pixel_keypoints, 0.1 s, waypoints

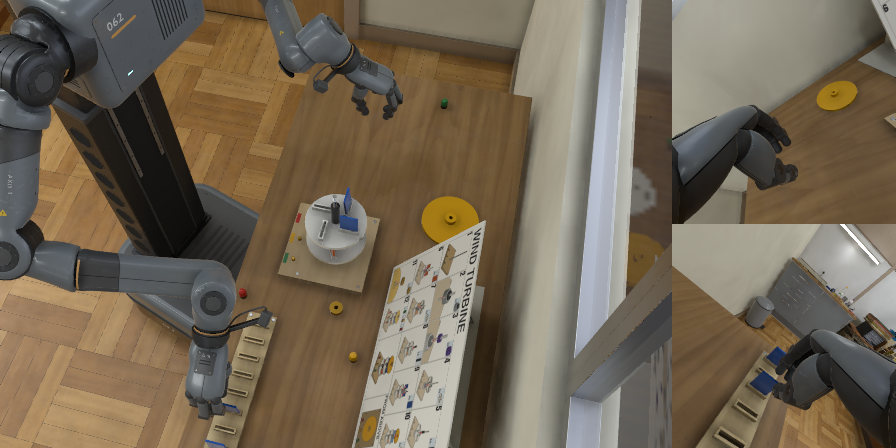R -211 319 1271, -1 59 81, -20 79 -58, 12, tips 17 33 123, 25 61 125, 6 61 125, -13 41 67. L 85 -243 1496, 6 50 87, -99 -6 10, 28, tips 16 -24 124, 26 -69 124, 6 -69 124, -13 -40 66. Base. Camera 1337, -2 -49 -87

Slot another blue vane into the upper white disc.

R381722512391754509387773512t500500500i500500500r500500500 L538272500526329500552330500t500499500i500499500r500500500 B500500500
